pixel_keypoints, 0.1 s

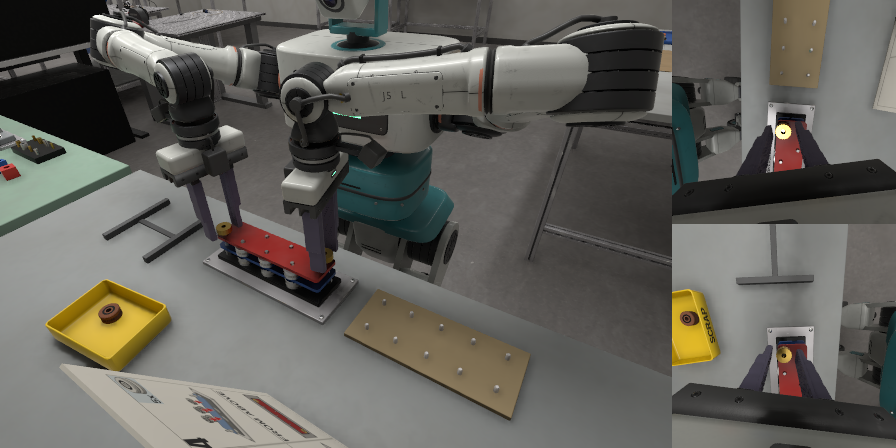R -203 3 701, 4 80 60, 69 -45 56, 42. L -19 48 627, 5 80 60, -35 58 -74, 42. Base. Camera 492, -5 -80 -60

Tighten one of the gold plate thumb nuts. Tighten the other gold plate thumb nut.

R371413501378517491396487509 L482448501489561498486524503 B500500500
